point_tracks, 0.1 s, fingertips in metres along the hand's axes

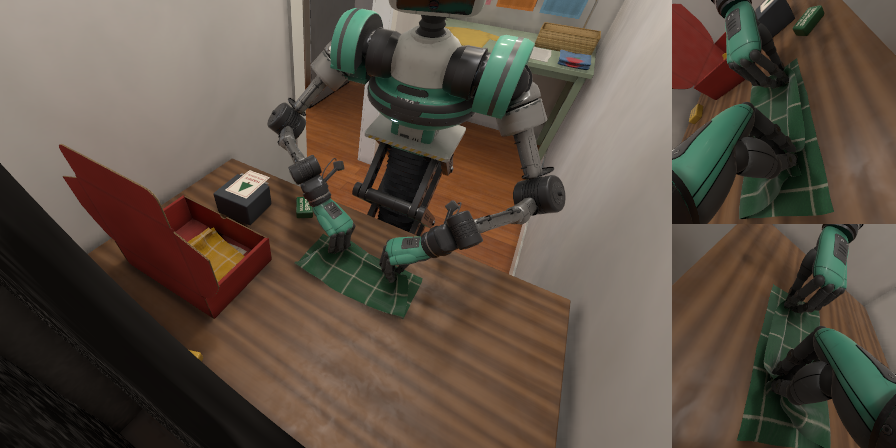R 12 54 892, 0 74 67, 73 46 -50, 0, tips 14 35 126, 22 50 125, 4 50 127, -13 47 121, -27 49 110. L 146 113 836, -9 70 70, 96 26 -14, 0, tips 15 -38 126, 21 -51 126, 4 -50 126, -13 -47 122, -28 -49 109. Base. Camera 694, 4 -71 -70
0: (340.1, 208.8, 0.811)
1: (336.7, 241.5, 0.897)
2: (342.2, 245.2, 0.887)
3 thumb: (0.014, 0.035, 0.126)
4 index: (0.022, 0.050, 0.125)
5 middle: (0.004, 0.050, 0.127)
6 ring: (-0.013, 0.047, 0.121)
7 little: (-0.027, 0.049, 0.110)
10: (404.6, 235.7, 0.751)
11: (397.2, 269.3, 0.835)
12: (389.3, 267.1, 0.837)
13 thumb: (0.015, -0.038, 0.126)
14 index: (0.021, -0.051, 0.126)
15 middle: (0.004, -0.050, 0.126)
16 ring: (-0.013, -0.047, 0.122)
17 little: (-0.028, -0.049, 0.109)
base: (0.000, 0.000, 0.000)

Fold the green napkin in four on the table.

0: (342.4, 206.1, 0.816)
1: (338.8, 238.9, 0.902)
2: (344.3, 242.6, 0.892)
3 thumb: (0.016, 0.051, 0.121)
4 index: (0.021, 0.042, 0.123)
5 middle: (0.005, 0.044, 0.124)
10: (407.0, 232.1, 0.757)
11: (399.5, 265.9, 0.840)
12: (391.6, 263.7, 0.843)
13 thumb: (0.016, -0.052, 0.120)
14 index: (0.020, -0.042, 0.122)
15 middle: (0.004, -0.046, 0.123)
17 little: (-0.027, -0.048, 0.109)
